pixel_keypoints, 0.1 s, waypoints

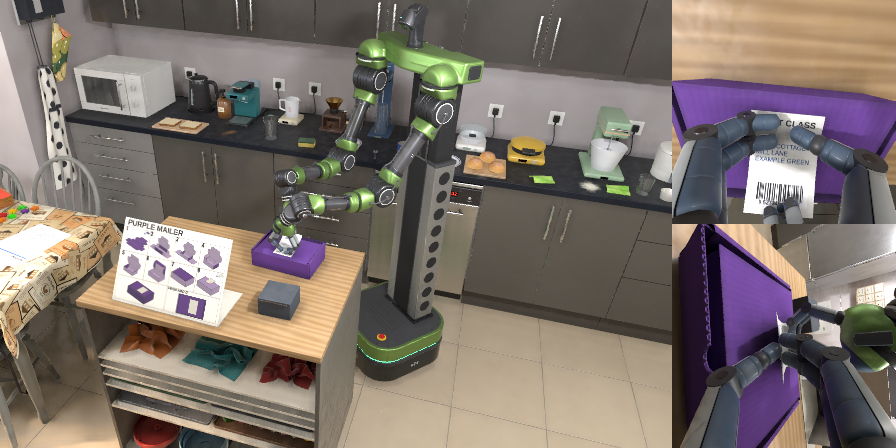R -175 36 2105, 10 84 -54, -13 -53 -84, 0, tips 0 -11 144, 12 3 146, -12 3 145. L -200 109 2053, -3 85 52, -93 -21 28, 10, tips 0 14 130, 12 -12 131, -12 -13 131. Base. Camera 1249, 4 -85 -52

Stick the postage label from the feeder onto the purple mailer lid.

R454475500456514500455510500t500506498i500495498m500496498 L447505502445544501449546503t500500499i500500500m500500500 B500499500
